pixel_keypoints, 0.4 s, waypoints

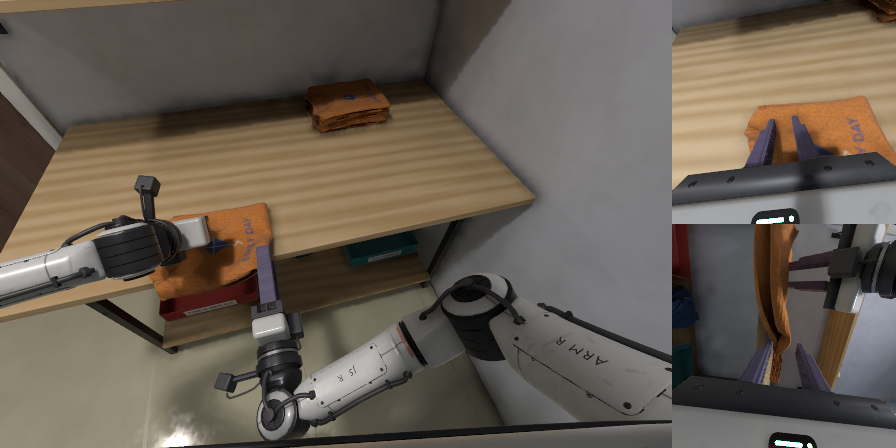R -135 70 555, -25 -76 61, -1 -62 -78, 44. L -306 8 616, -18 -10 98, 97 -19 16, 30. Base. Head -3 52. Camera 1294, 0 -62 -78

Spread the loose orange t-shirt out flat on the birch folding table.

R437635493433559494426533494 L338517503370502503346509503 B500500500
